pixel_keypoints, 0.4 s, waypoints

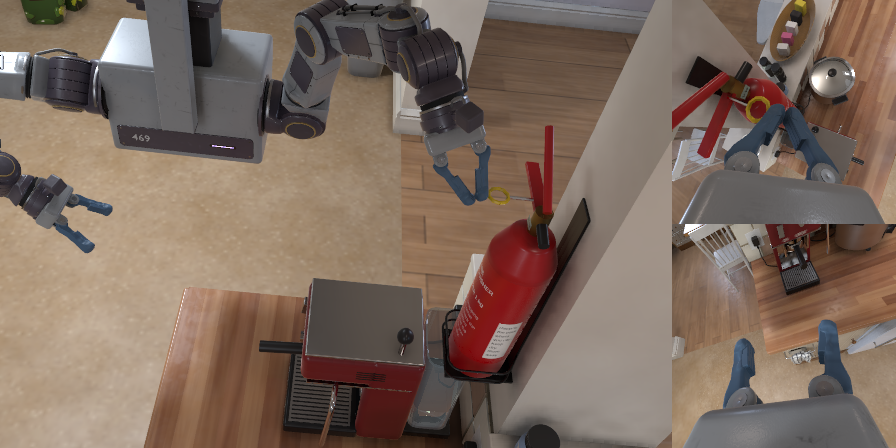R -421 6 1209, 78 49 38, -14 74 -66, 72. L 175 -39 875, 35 93 13, -93 32 19, 0. Base. Camera 2200, 8 -66 -75

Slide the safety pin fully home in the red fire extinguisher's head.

R196452500 L614321501635460502654450501 B500500500
